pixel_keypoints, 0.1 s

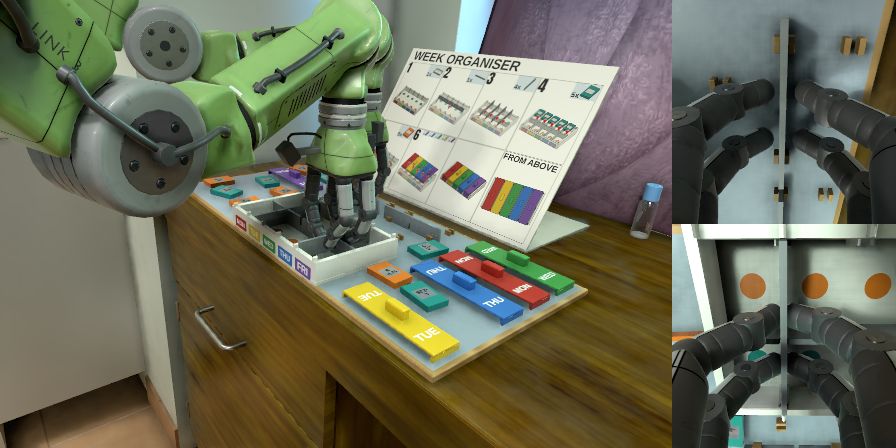R 1 16 647, -4 93 37, -61 -32 72, 0, tips 18 -7 146, 18 7 146, -18 6 147, -18 -7 146. L 38 -54 849, -4 92 39, 80 -20 56, 12, tips 18 14 146, 18 -14 146, -18 -15 147, -18 14 147. Base. Camera 309, 4 -92 -39

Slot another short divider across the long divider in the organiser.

R504396505504528505495521505t500523486i500466478m500466477r500533479 L524354499527452499513456499t500500500i500500500m500500500r500500500 B500500500
